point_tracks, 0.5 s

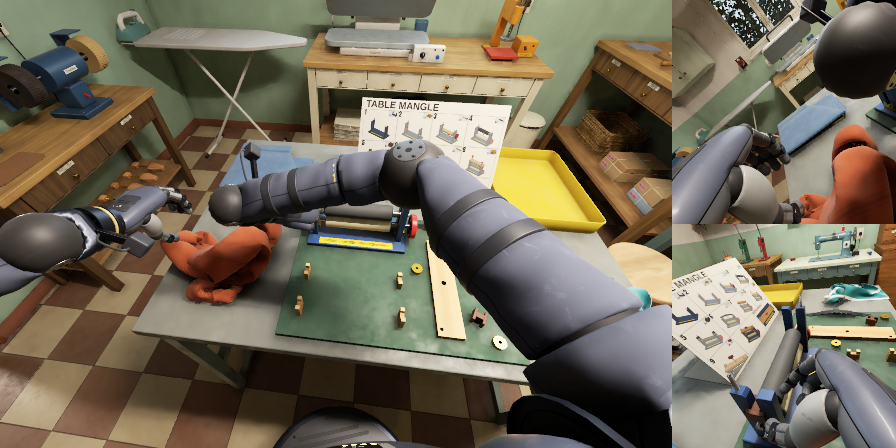R -60 -48 653, 10 -7 99, 99 11 -10, 19, tips 16 23 124, 15 70 125, 7 44 69, -10 42 60, -22 40 55. L -318 -3 542, 5 36 93, -15 93 -35, 44, tips 15 -17 125, 21 -77 126, 4 -76 125, -12 -77 122, -27 -79 109. Base. Camera 615, 0 -66 -76
0: (298.8, 202.8, 0.534)
1: (302.7, 202.3, 0.655)
2: (318.3, 204.0, 0.651)
3: (0.016, 0.023, 0.124)
4: (0.015, 0.070, 0.125)
5: (0.007, 0.044, 0.069)
6: (-0.010, 0.042, 0.060)
7: (-0.022, 0.040, 0.055)
10: (133.4, 194.8, 0.430)
11: (172.5, 236.7, 0.531)
12: (183.5, 207.4, 0.553)
13: (0.015, -0.017, 0.125)
14: (0.021, -0.077, 0.126)
15: (0.004, -0.076, 0.125)
16: (-0.012, -0.077, 0.122)
17: (-0.027, -0.079, 0.109)
base: (0.000, 0.000, 0.000)

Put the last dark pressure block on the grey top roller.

0: (295.7, 204.3, 0.505)
1: (300.4, 203.7, 0.626)
2: (317.2, 205.5, 0.622)
3: (0.015, 0.022, 0.125)
4: (0.015, 0.071, 0.125)
5: (0.006, 0.044, 0.074)
6: (-0.010, 0.042, 0.064)
7: (-0.021, 0.039, 0.058)
10: (133.2, 195.1, 0.430)
11: (172.4, 236.9, 0.531)
12: (183.4, 207.6, 0.553)
13: (0.015, -0.018, 0.125)
16: (-0.012, -0.078, 0.122)
17: (-0.027, -0.078, 0.109)
